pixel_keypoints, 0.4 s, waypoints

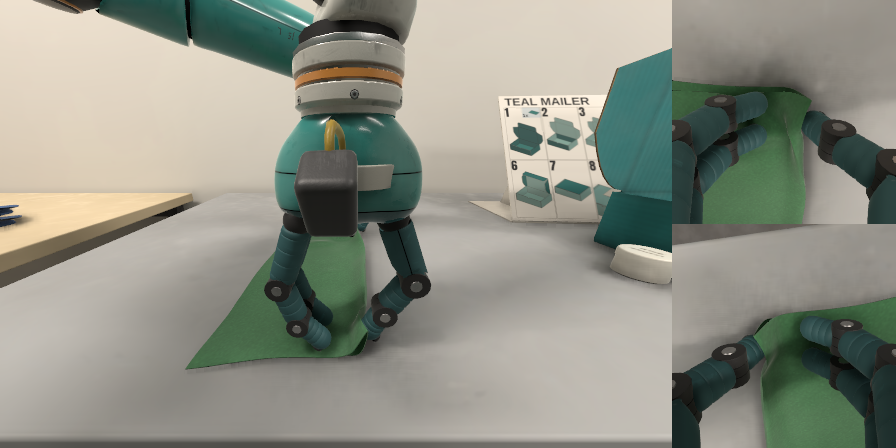R 8 77 179, 1 94 33, -100 -2 7, 21, tips 0 -20 146, 12 18 147, -12 19 147. L 26 -3 403, -1 94 33, 100 3 -7, 21, tips 0 19 145, 12 -19 147, -12 -19 147. Base. Head 0 19. Camera 152, 0 -95 -33

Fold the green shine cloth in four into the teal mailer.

R523277426549555441484551445t500493500i500507500m500507500 L512343441524459445495458446t500507500i500493500m500493500 B500500500 E501500
